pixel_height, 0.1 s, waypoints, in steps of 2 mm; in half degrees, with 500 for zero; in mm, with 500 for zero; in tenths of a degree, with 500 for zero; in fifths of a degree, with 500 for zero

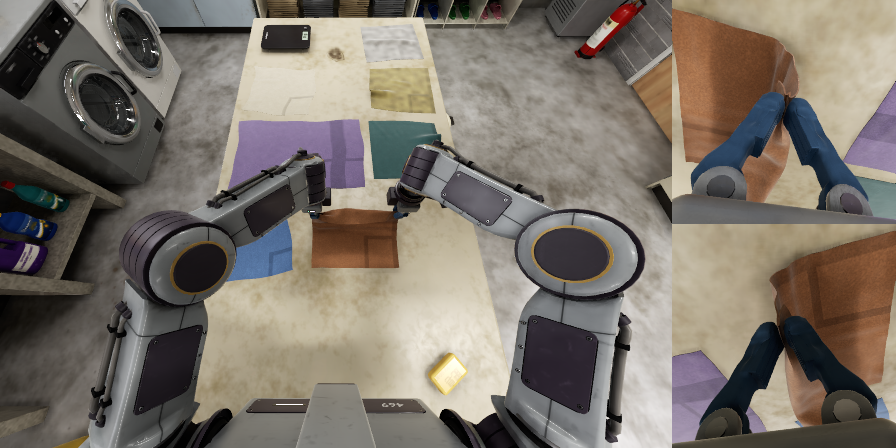R 168 546 248, 0 100 -4, 0 -4 -100, 2. L -57 547 247, 0 100 -5, 0 5 100, 1. Base. Head 0 69. Camera 1480, 0 93 36, 100 0 0

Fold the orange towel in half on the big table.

R398211467500500500498 L314211467500500500499 B500500500 E505500
